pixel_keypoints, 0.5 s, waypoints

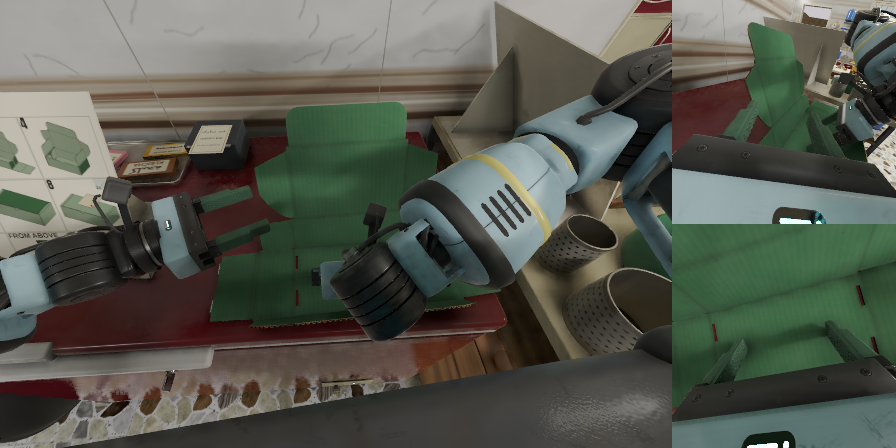R 32 84 451, -4 10 99, 100 -6 5, 110. L -128 -22 385, 86 -36 37, 51 69 -51, 68. Base. Head -8 52. Camera 425, 0 -62 -79

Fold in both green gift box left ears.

R526582528481575522553569519 L324496514416494596410467523 B500500500
